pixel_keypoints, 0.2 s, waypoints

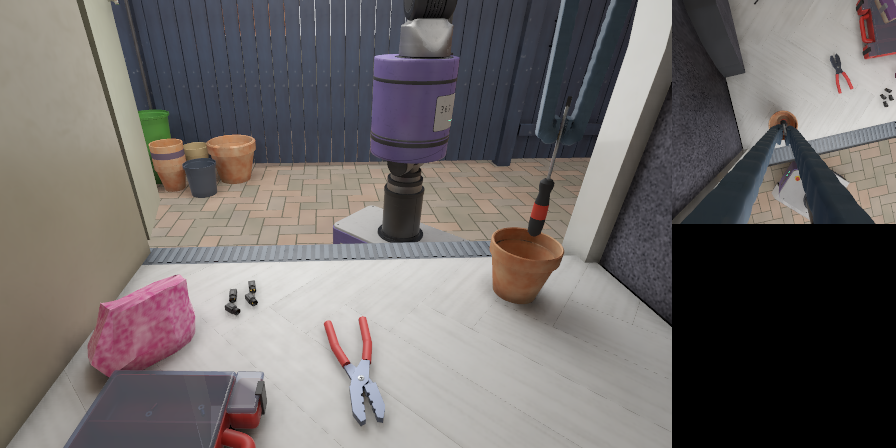R 402 -170 669, 0 88 47, -95 -14 27, 5. Camera 1043, 0 -88 -47

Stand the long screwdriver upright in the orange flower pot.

R738263511727370509709369511
